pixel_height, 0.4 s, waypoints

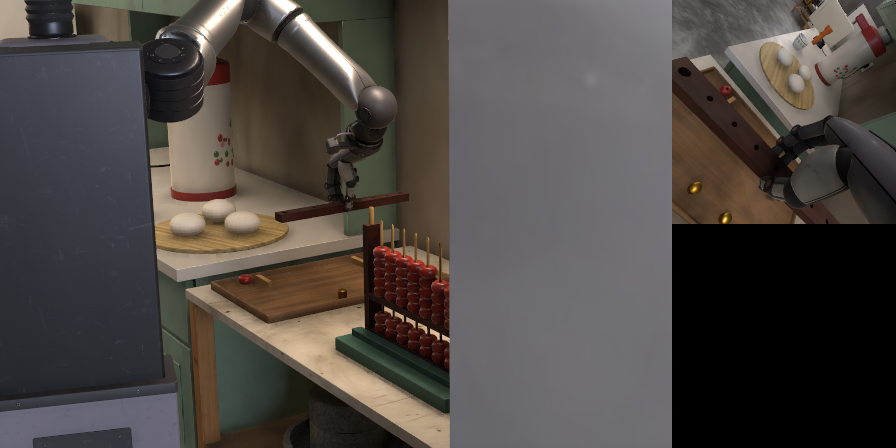R 0 456 1893, 1 100 0, -50 0 87, 18, tips 12 23 104, 21 54 105, 5 54 105, -9 37 46. Base. Camera 628, -1 25 97, 100 3 0

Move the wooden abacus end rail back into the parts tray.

R335251071500500500486t502524492i498489496m499487494r500500500 B500500500
